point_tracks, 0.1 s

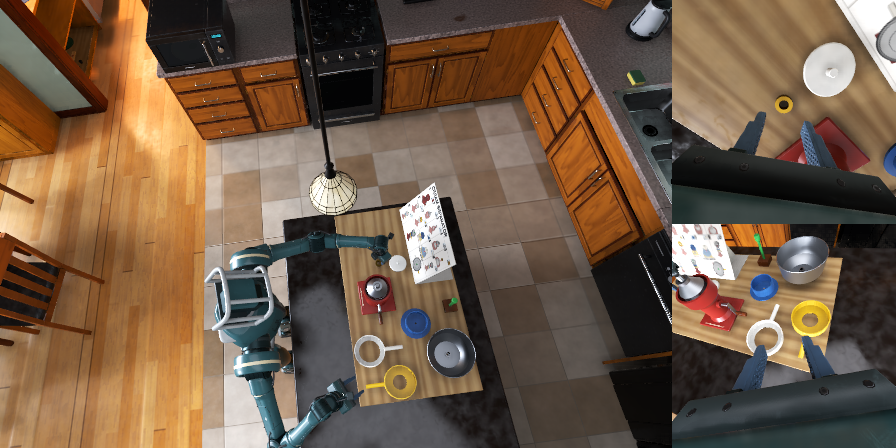R 81 640 1553, 64 -9 77, 55 75 -36, 49. L 215 169 1950, 6 40 91, 62 71 -35, 50. Base. Camera 2900, -7 -40 -91
0: (336.3, 398.0, 1.461)
1: (350.6, 376.9, 1.565)
2: (360.5, 392.8, 1.540)
10: (379.3, 248.9, 1.841)
11: (383.0, 262.3, 1.938)
12: (373.8, 251.9, 1.963)
base: (0.000, 0.000, 0.000)

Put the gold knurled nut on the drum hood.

10: (379.1, 251.0, 1.867)
11: (382.7, 264.1, 1.965)
12: (373.6, 253.8, 1.989)
